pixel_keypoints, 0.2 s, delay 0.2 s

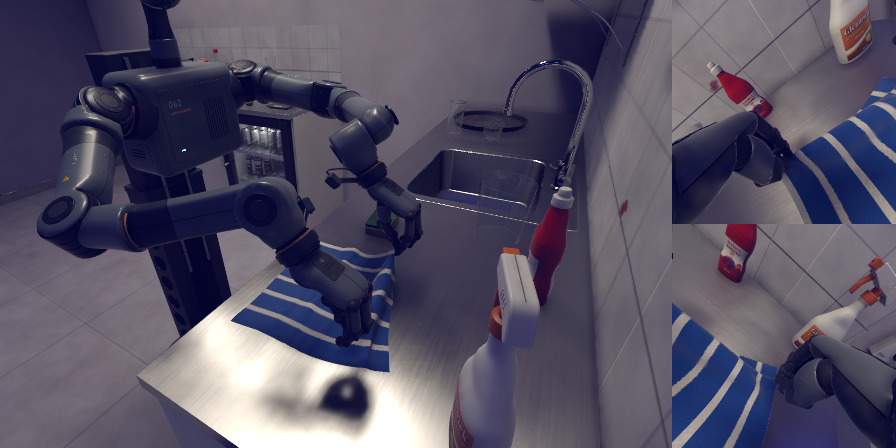R 16 155 539, 5 87 49, 89 19 -42, 0, tips 16 50 119, 24 57 124, 6 54 123, -13 52 121. L 124 41 718, 5 87 49, -89 -19 42, 0, tips 15 -48 120, 24 -57 124, 6 -58 124, -13 -52 121. Camera 475, -3 -86 -51

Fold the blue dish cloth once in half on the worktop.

R507556500504647501516653501t500496503i500496500m500497501r500500499 L562449499555528499565531499t506477487i498520491m500511495r500501500
